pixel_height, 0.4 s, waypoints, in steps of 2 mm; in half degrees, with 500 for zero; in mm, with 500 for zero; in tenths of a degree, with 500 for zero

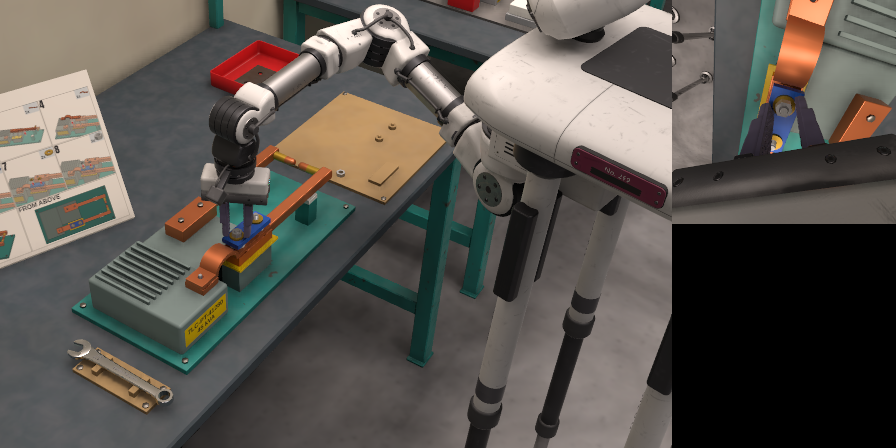R -126 1055 1268, -1 100 -1, -100 0 6, 26. Base. Camera 2044, 3 63 77, 100 -5 0

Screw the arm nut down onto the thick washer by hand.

R236228495500463500505 B500500500
